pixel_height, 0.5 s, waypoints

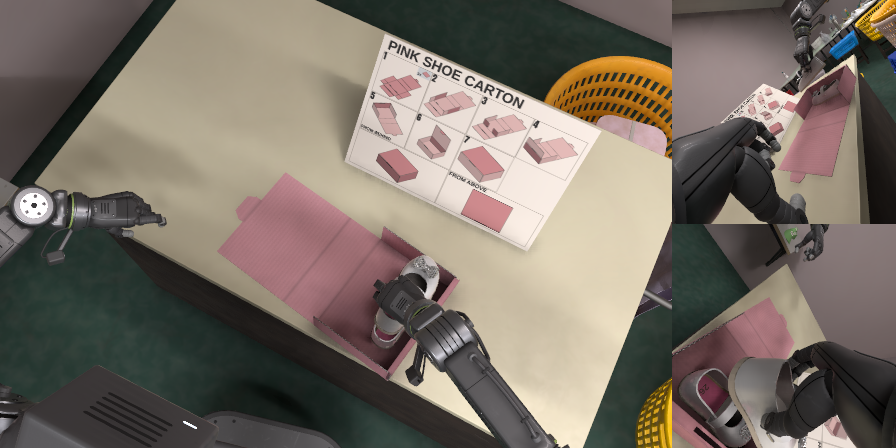R 112 1119 281, 22 94 27, -79 1 61, 45, tips 13 12 105, 20 69 105, 5 70 105, -9 36 47, -18 35 42. L -340 1129 421, 37 93 6, -92 37 -13, 36, tips 13 -6 94, 13 -72 95, 5 -37 62, -8 -34 56, -18 -33 50. Base. Camera 1281, 0 93 36, 100 0 0

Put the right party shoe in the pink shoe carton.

R354286109503500497485t503528493i499484498m500487497r500500500l500500500 L146229152500500500501t500500500m500500501r500500500l500500501 B500500500
